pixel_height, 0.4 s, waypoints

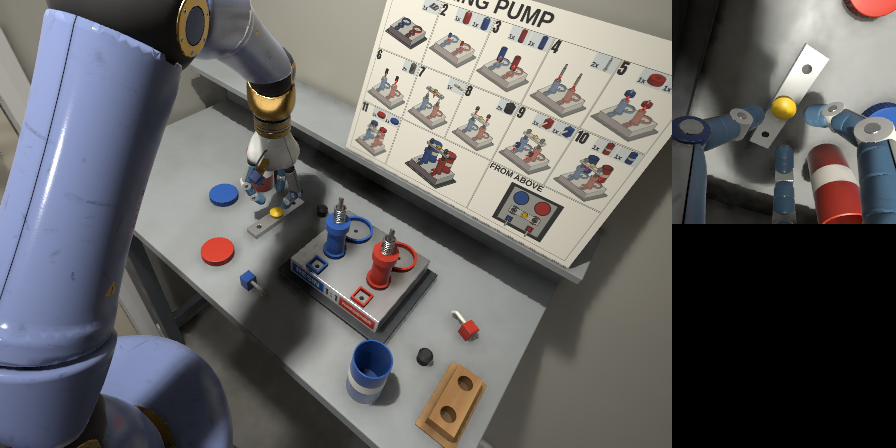R -75 522 559, 0 100 0, -76 0 65, 39, tips 0 -27 146, 24 14 147, -24 14 146. Base. Camera 589, 6 73 68, 100 -8 0

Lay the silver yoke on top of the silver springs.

R276208027500500500501t500500500i500500500m500500500
